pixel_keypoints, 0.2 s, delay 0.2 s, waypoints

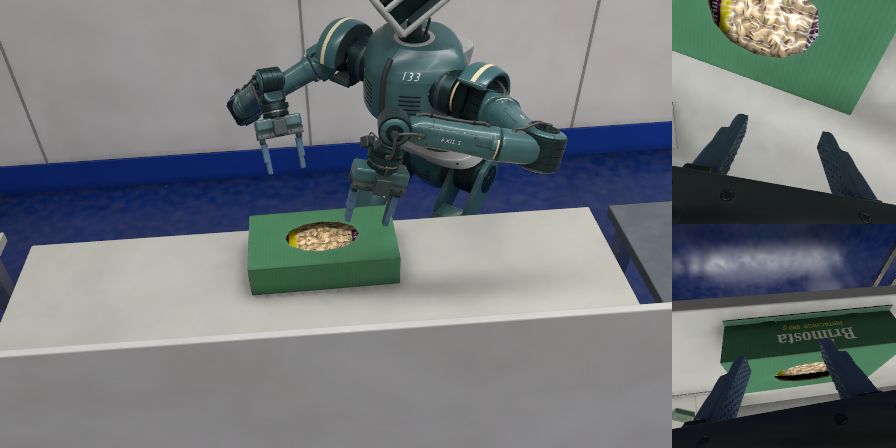R -121 -141 1658, 19 97 14, 96 -21 17, 70. L 65 -14 1415, -22 83 51, 97 12 22, 70. Base. Camera 1123, -4 -75 -66

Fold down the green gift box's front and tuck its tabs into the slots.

done
